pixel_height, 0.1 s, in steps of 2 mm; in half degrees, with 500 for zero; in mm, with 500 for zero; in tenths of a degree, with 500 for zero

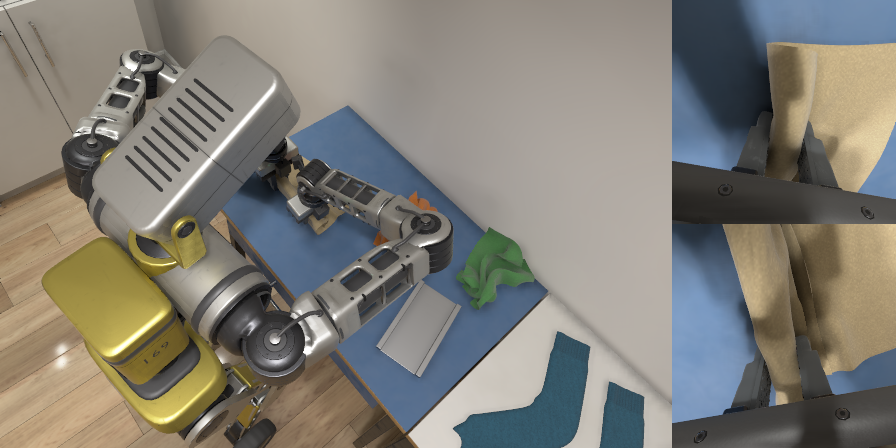R 42 964 610, 0 98 18, 77 -12 63, 23. L -38 967 708, 12 99 3, 77 -11 63, 24. Base. Camera 1789, 9 85 52, 99 -11 0

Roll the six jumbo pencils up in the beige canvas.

R308216410492500510497 L278182409492500510498
